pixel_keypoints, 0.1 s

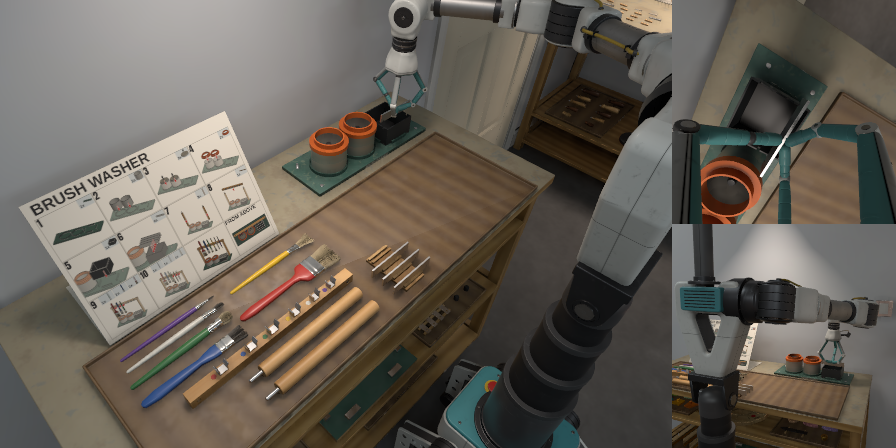R 164 -295 1372, -2 70 72, 69 53 -49, 3, tips 0 -9 167, 6 5 166, -5 4 166. Base. Camera 851, 2 -70 -72

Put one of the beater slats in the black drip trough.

R562282502556340499560343502t500502499i498498499m502498499 B500500500
